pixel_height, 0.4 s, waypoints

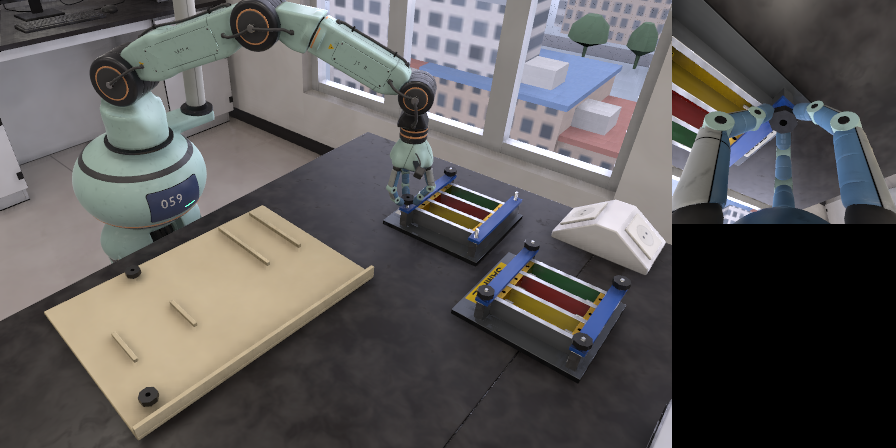R 166 644 1014, 0 100 0, -89 0 45, 25, tips 0 -21 146, 18 9 146, -18 10 146. Base. Camera 733, 0 58 82, 100 0 0

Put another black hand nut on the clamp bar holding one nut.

R406199081500501500485t500510495i489492494m511492494 B500501500
